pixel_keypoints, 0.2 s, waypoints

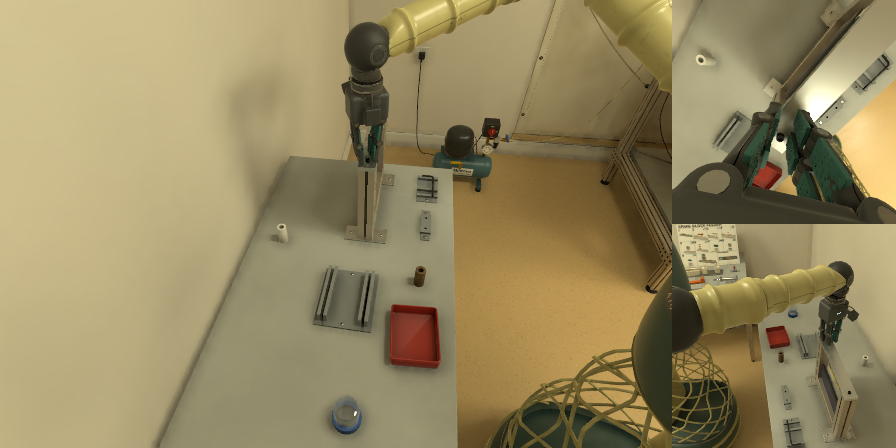R 68 -164 925, 4 71 71, 98 -18 12, 19. Base. Camera 799, -3 -71 -71

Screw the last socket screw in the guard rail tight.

R527320498520397492532387504 B500500500
